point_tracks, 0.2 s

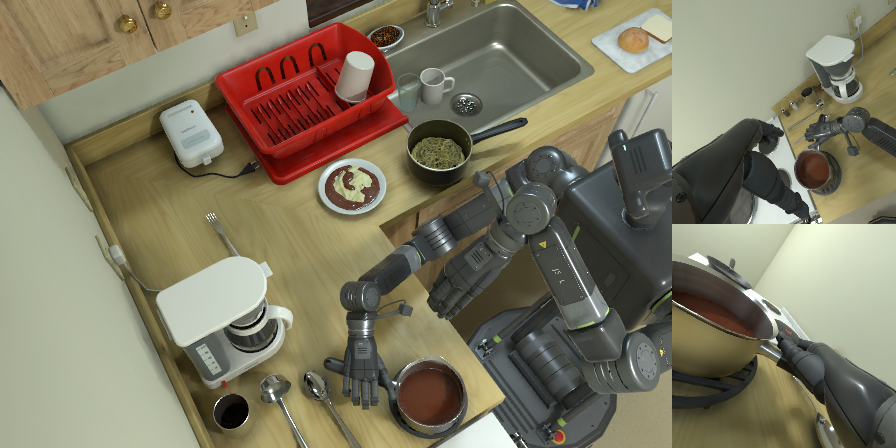R 77 382 1465, 5 82 56, -3 57 -82, 0, tips 64 96 80, 23 81 104, 5 84 111, -13 78 105, -32 68 91. L 226 114 1174, 6 53 85, 86 -46 22, 96, tips 15 12 123, 21 -106 124, 4 -106 125, -13 -107 122, -28 -104 102. Camera 1485, -6 -52 -85
0: (367.5, 353.2, 1.398)
1: (368.7, 387.1, 1.474)
2: (368.8, 393.9, 1.457)
3: (0.064, 0.096, 0.080)
4: (0.023, 0.081, 0.104)
5: (0.005, 0.084, 0.111)
6: (-0.013, 0.078, 0.105)
7: (-0.032, 0.068, 0.091)
10: (466.2, 253.4, 1.072)
11: (484.5, 270.3, 1.187)
12: (432.5, 300.7, 1.161)
13: (0.015, 0.012, 0.123)
14: (0.021, -0.106, 0.124)
15: (0.004, -0.106, 0.125)
16: (-0.013, -0.107, 0.122)
17: (-0.028, -0.104, 0.102)

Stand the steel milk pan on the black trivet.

0: (367.1, 353.1, 1.399)
1: (368.5, 387.3, 1.474)
2: (368.7, 394.1, 1.457)
3: (0.067, 0.095, 0.079)
4: (0.023, 0.080, 0.104)
10: (466.2, 253.3, 1.072)
11: (484.5, 270.3, 1.187)
12: (432.5, 300.6, 1.161)
